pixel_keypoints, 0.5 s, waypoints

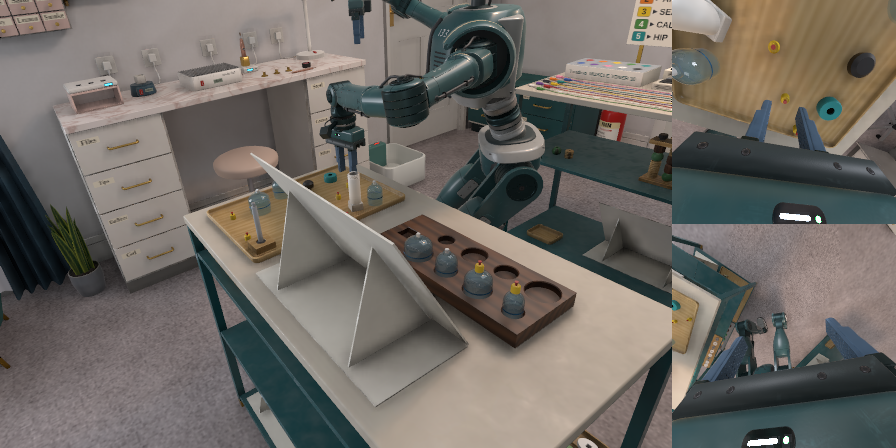R 80 -639 1530, 9 86 50, 16 -51 85, 110. L 32 -155 1256, 9 86 49, -68 -31 67, 35. Base. Camera 558, -9 -86 -50

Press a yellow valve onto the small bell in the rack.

R520163500 L508361505504419505517426505 B500500500
